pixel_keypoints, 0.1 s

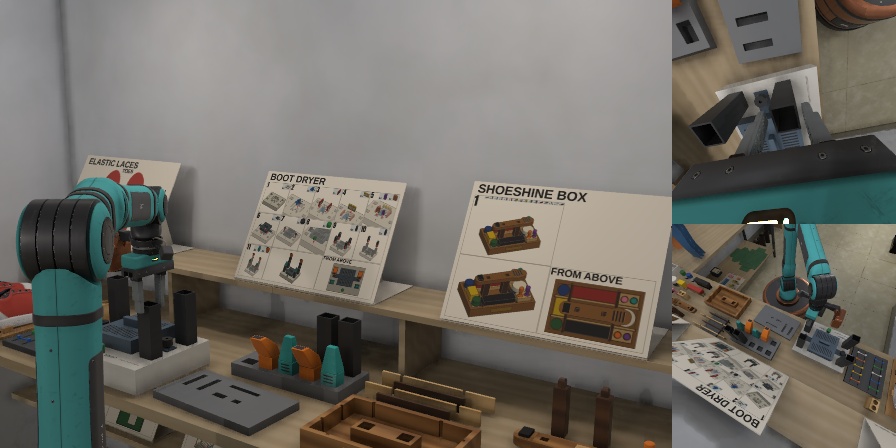R -415 179 1658, 0 98 19, -57 16 -81, 48. Camera 1461, 0 -98 -19

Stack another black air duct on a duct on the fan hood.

R328523498341597498318608498
